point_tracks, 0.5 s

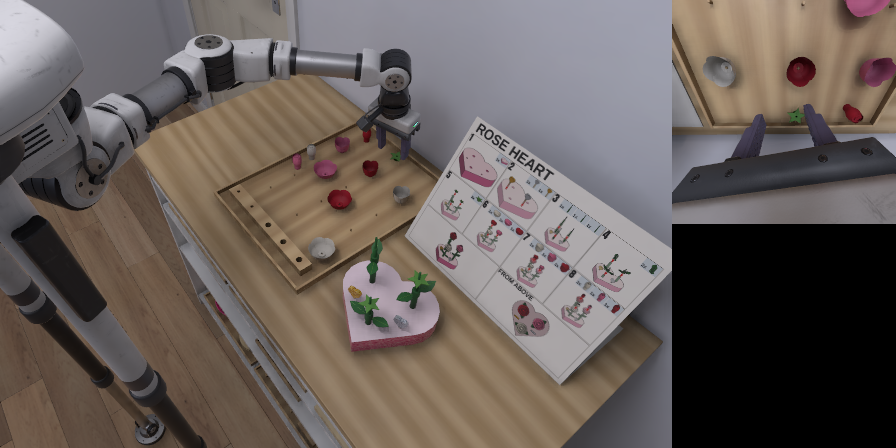R 136 -180 1169, 8 57 82, -78 -47 41, 54. Base. Camera 858, 0 -65 -76
0: (393.0, 108.8, 1.071)
1: (405.2, 153.8, 1.154)
2: (379.5, 141.0, 1.184)
base: (0.000, 0.000, 0.000)

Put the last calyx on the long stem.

0: (396.6, 103.8, 1.119)
1: (408.2, 147.5, 1.201)
2: (384.2, 134.6, 1.233)
